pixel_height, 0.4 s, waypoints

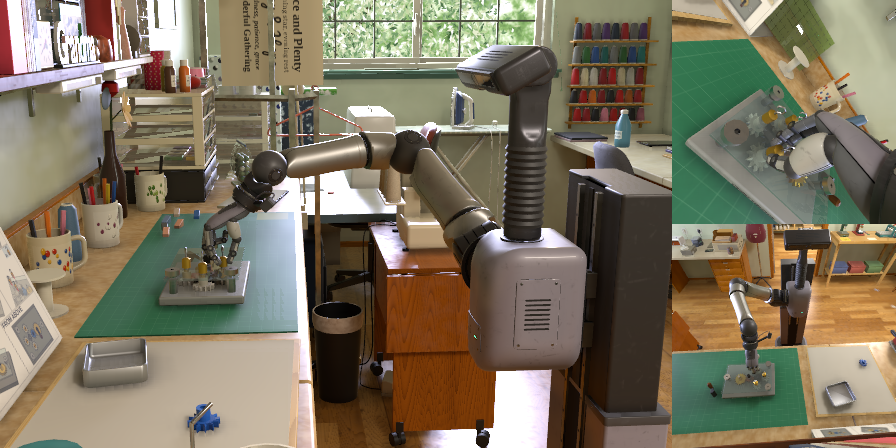R -225 423 1465, 0 100 0, -100 0 -6, 8, tips 12 27 104, 20 47 105, 5 49 105, -8 34 52. Base. Camera 496, 0 23 97, 100 0 0

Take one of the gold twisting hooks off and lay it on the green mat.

R221255079500500500492t501515495i498492497m500493497r500500497 B500500500
